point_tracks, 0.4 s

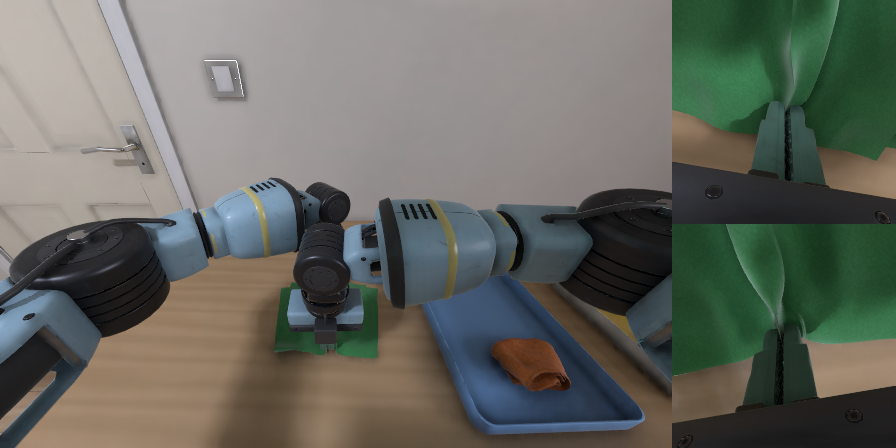R -16 214 409, 0 82 58, 100 -1 2, 3. L -19 144 526, 0 88 48, -100 1 -2, 2. Base. Head 0 32. Camera 1183, 0 -85 -53
0: (324.8, 299.5, 0.340)
1: (320.1, 340.4, 0.409)
2: (332.6, 340.2, 0.409)
10: (326.1, 241.5, 0.468)
11: (322.3, 284.3, 0.526)
12: (331.8, 284.1, 0.526)
base: (0.000, 0.000, 0.000)
head: (0.000, 0.559)

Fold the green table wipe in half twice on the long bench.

0: (324.6, 306.0, 0.351)
1: (316.1, 345.3, 0.419)
2: (336.3, 344.9, 0.420)
10: (326.7, 246.3, 0.475)
11: (319.8, 288.0, 0.533)
12: (335.5, 287.7, 0.534)
